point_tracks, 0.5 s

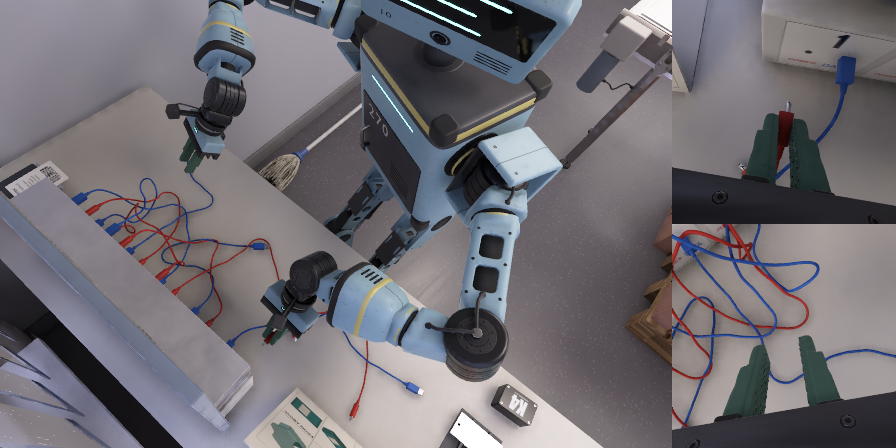R -358 -148 1019, -58 59 56, -46 -80 38, 27. L -139 241 911, -46 71 52, -73 -65 24, 11. Base. Camera 1008, 15 -49 -86
0: (207.1, 125.9, 0.952)
1: (189.9, 169.1, 1.010)
2: (183.6, 154.5, 1.028)
10: (293.7, 300.0, 0.848)
11: (265.8, 329.3, 0.914)
12: (275.7, 339.6, 0.907)
base: (0.000, 0.000, 0.000)

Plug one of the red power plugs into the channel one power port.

0: (207.1, 126.0, 0.952)
1: (189.9, 169.1, 1.011)
2: (183.6, 154.6, 1.028)
10: (270.5, 309.9, 0.860)
11: (247.0, 341.2, 0.924)
12: (253.6, 347.3, 0.920)
